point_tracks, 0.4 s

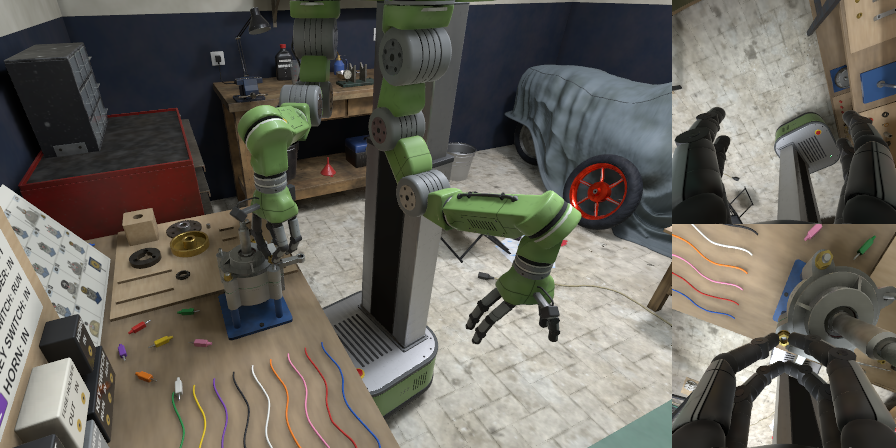R -120 57 800, 1 85 52, -74 -35 57, 8, tips 18 -12 147, 18 12 147, -18 6 146, -18 -5 146. L 344 208 756, 1 85 52, -100 2 -2, 126, tips 18 74 147, 18 -74 147, -18 -74 147, -18 74 147. Base. Camera 645, -1 -85 -52
0: (271.9, 199.5, 0.737)
1: (281.8, 253.1, 0.792)
2: (273.0, 248.0, 0.807)
3: (0.018, -0.012, 0.147)
4: (0.018, 0.012, 0.147)
5: (-0.018, 0.006, 0.146)
6: (-0.018, -0.005, 0.146)
10: (525.7, 281.5, 0.694)
11: (473.6, 330.0, 0.754)
12: (547.1, 327.8, 0.758)
13: (0.018, 0.074, 0.147)
14: (0.018, -0.074, 0.147)
15: (-0.018, -0.074, 0.147)
16: (-0.018, 0.074, 0.147)
base: (0.000, 0.000, 0.000)

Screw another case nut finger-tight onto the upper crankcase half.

0: (272.5, 200.6, 0.740)
1: (281.1, 253.4, 0.796)
2: (274.8, 249.7, 0.808)
3: (0.018, 0.000, 0.142)
4: (0.018, -0.005, 0.139)
5: (-0.018, -0.008, 0.139)
6: (-0.018, 0.008, 0.139)
10: (525.7, 281.6, 0.693)
11: (473.5, 330.0, 0.754)
12: (547.1, 327.9, 0.758)
